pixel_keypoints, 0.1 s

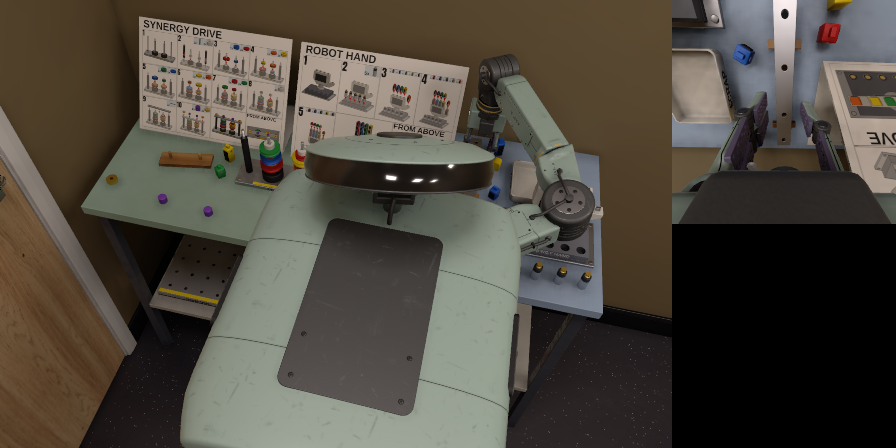R 357 -183 1513, 0 61 79, -97 -18 14, 42. Base. Camera 1175, 0 -61 -79

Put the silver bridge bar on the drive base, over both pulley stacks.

R648341506 B500500500
